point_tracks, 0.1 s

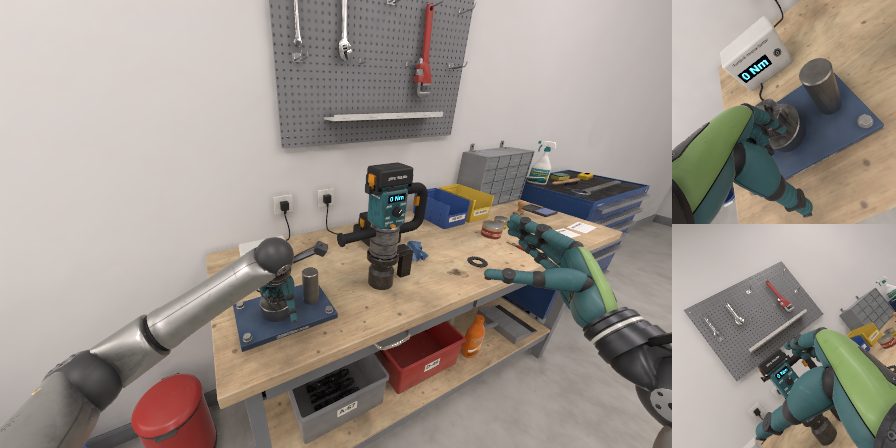R 263 35 413, -76 -31 57, 60 -66 45, 96, tips 15 -12 123, 21 106 124, 4 106 125, -13 107 122, -28 104 102. L -125 203 683, 12 91 39, 42 31 -85, 65, tips 15 12 123, 20 -92 127, 6 -43 74, -10 -40 66, -21 -39 60. Camera 584, 0 -90 -43
0: (610.2, 279.0, 0.345)
1: (492.8, 273.6, 0.386)
2: (516.6, 220.9, 0.439)
3: (0.015, -0.012, 0.123)
4: (0.021, 0.106, 0.124)
5: (0.004, 0.106, 0.125)
6: (-0.013, 0.107, 0.122)
7: (-0.028, 0.104, 0.102)
10: (276.3, 262.5, 0.637)
11: (290.8, 312.6, 0.647)
12: (281.8, 293.8, 0.720)
13: (0.015, 0.012, 0.123)
14: (0.020, -0.092, 0.127)
15: (0.006, -0.043, 0.074)
16: (-0.010, -0.040, 0.066)
17: (-0.021, -0.039, 0.060)

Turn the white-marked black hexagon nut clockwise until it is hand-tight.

0: (609.8, 278.9, 0.345)
1: (492.4, 273.5, 0.386)
2: (516.3, 220.8, 0.439)
10: (262.1, 264.8, 0.630)
11: (277.1, 315.4, 0.640)
12: (269.2, 296.4, 0.713)
13: (0.015, 0.013, 0.123)
14: (0.017, -0.091, 0.127)
17: (-0.022, -0.040, 0.059)
